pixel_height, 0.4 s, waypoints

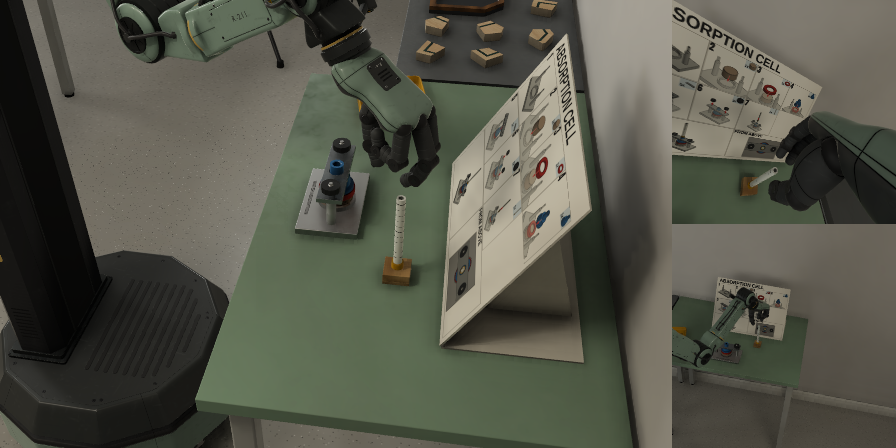R 74 653 876, -1 100 0, 78 1 -62, 36, tips 19 29 148, 31 84 150, 8 83 149, -13 48 80. Camera 851, -1 66 76, 100 1 0

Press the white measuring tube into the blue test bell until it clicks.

R398180179500497499501t500499500i500501500m500500500r500500499
